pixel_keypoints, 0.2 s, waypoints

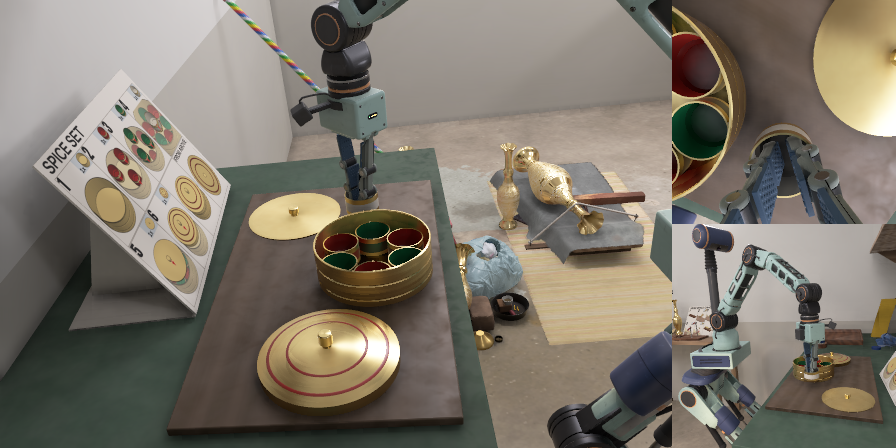R 41 -43 1059, 12 86 50, -63 -32 71, 17. Camera 567, -12 -86 -50

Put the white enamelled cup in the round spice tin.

R514323465531438464514426469
